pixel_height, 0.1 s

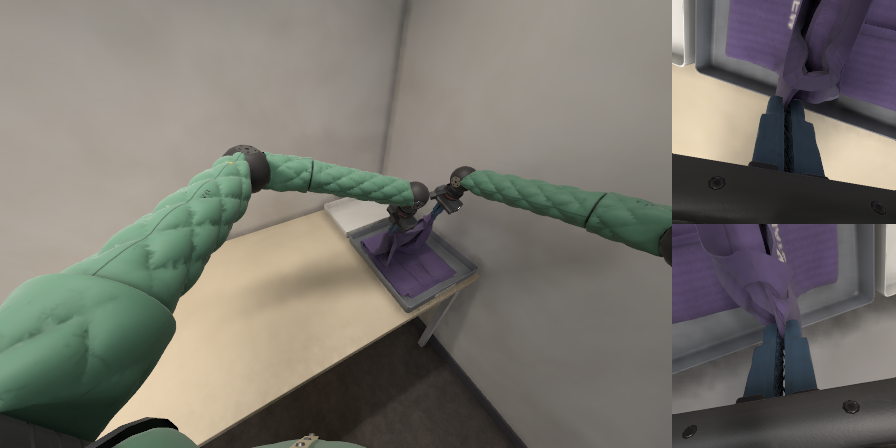R 421 603 754, -13 96 26, -45 -29 84, 4. L 222 602 652, -13 96 26, 44 29 -85, 3. Base. Camera 823, 0 66 75, 100 0 0

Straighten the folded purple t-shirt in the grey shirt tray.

R431205246500500500497 L389220247500500500498 B500500500
